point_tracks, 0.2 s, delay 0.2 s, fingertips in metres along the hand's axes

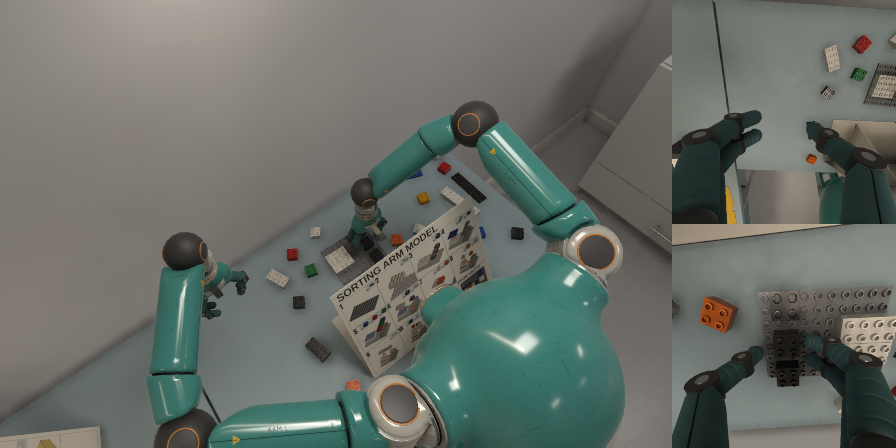R 92 42 1231, 9 51 86, -83 51 -22, 45, tips 0 -32 146, 12 30 147, -12 30 146. L -242 168 939, 9 50 86, 80 -55 24, 49, tips 0 34 145, 12 -32 146, -12 -32 146. Base. Camera 1932, -9 -51 -86
0: (365.4, 216.0, 1.129)
1: (375.5, 231.7, 1.239)
2: (357.4, 243.2, 1.224)
3 thumb: (0.000, -0.032, 0.146)
4 index: (0.012, 0.030, 0.147)
5 middle: (-0.012, 0.030, 0.146)
10: (207.1, 277.1, 0.835)
11: (239.3, 289.4, 0.947)
12: (212.5, 307.6, 0.930)
13 thumb: (0.000, 0.034, 0.145)
14 index: (0.012, -0.032, 0.146)
15 middle: (-0.012, -0.032, 0.146)
base: (0.000, 0.000, 0.000)

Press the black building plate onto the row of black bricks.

0: (386.0, 201.6, 1.130)
1: (394.1, 218.7, 1.240)
2: (376.5, 229.9, 1.226)
3 thumb: (0.000, -0.031, 0.146)
4 index: (0.012, 0.031, 0.147)
10: (207.2, 277.1, 0.836)
11: (239.5, 289.3, 0.947)
12: (212.5, 307.7, 0.931)
14 index: (0.012, -0.033, 0.146)
15 middle: (-0.012, -0.033, 0.146)
